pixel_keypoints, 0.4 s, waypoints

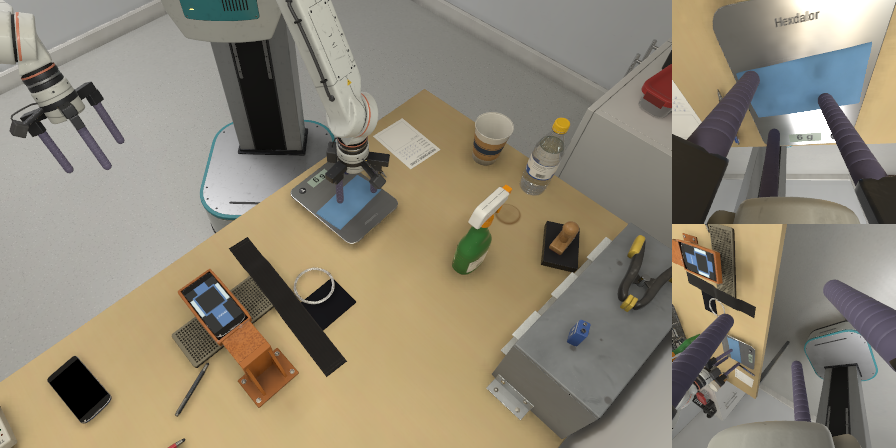R -477 -135 997, 31 76 57, -94 33 7, 116. L 41 -90 1174, 4 50 86, -66 66 -35, 79. Camera 980, -3 -55 -83

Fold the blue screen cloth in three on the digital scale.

R226317499293381500232414500 L516403514503469513530429513
